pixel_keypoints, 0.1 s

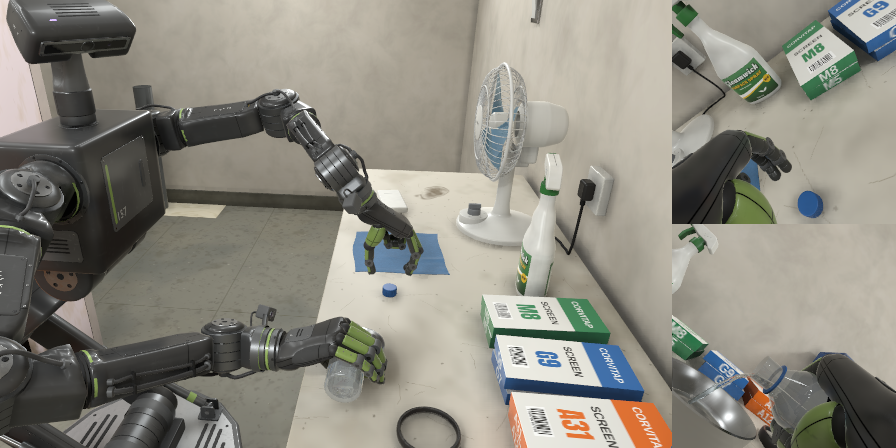R 56 212 729, 80 60 7, 58 -73 -37, 0, tips 17 42 119, 21 55 122, 4 55 122, -12 59 122, -27 65 109. L 105 83 976, -1 91 41, -100 2 -6, 55, tips 15 -12 125, 24 -82 125, 6 -81 126, -10 -40 66, -21 -39 59. Camera 540, 1 -91 -42

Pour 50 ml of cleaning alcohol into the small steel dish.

R471643500533723499542710499t502521491i499489496m500500500r500500500l500498500 L556477500535564500571562500t500500499i500500500m500500500r501500500l500500500
